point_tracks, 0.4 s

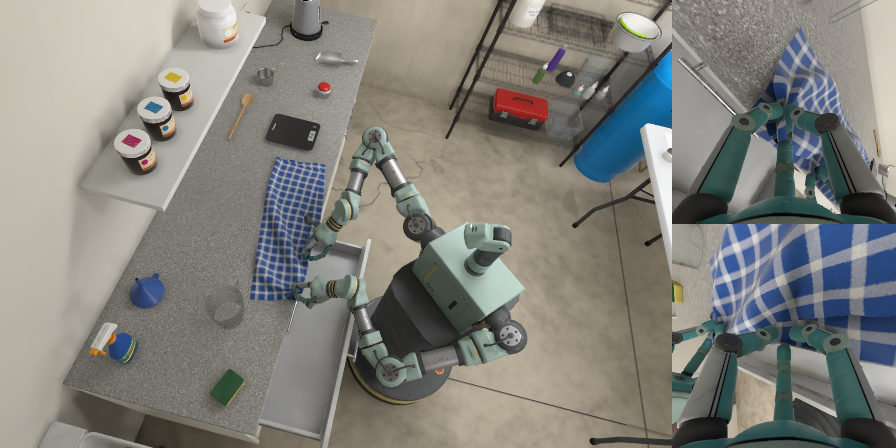R -106 116 1570, -61 71 35, 48 -2 88, 16, tips 0 -16 147, 14 8 147, -14 8 147. L -142 238 1480, -83 11 55, -51 -55 -66, 1, tips 0 8 148, 8 -4 149, -7 -2 149. Camera 2348, 10 -50 -86
0: (326.2, 231.4, 1.528)
1: (304.5, 254.0, 1.554)
2: (309.6, 253.2, 1.586)
3: (0.000, -0.016, 0.147)
4: (0.014, 0.008, 0.147)
5: (-0.014, 0.008, 0.147)
10: (322.5, 288.5, 1.415)
11: (293.6, 288.1, 1.473)
12: (297.0, 290.7, 1.487)
13: (0.000, 0.008, 0.148)
14: (0.008, -0.004, 0.149)
15: (-0.007, -0.002, 0.149)

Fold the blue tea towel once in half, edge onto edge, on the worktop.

0: (326.0, 231.6, 1.530)
1: (304.1, 254.2, 1.554)
2: (309.9, 253.3, 1.590)
4: (0.017, 0.017, 0.149)
5: (-0.014, 0.009, 0.147)
10: (323.0, 288.8, 1.424)
11: (290.6, 285.5, 1.468)
12: (301.3, 293.7, 1.512)
13: (0.000, -0.023, 0.125)
14: (-0.031, 0.018, 0.112)
15: (0.031, 0.018, 0.112)
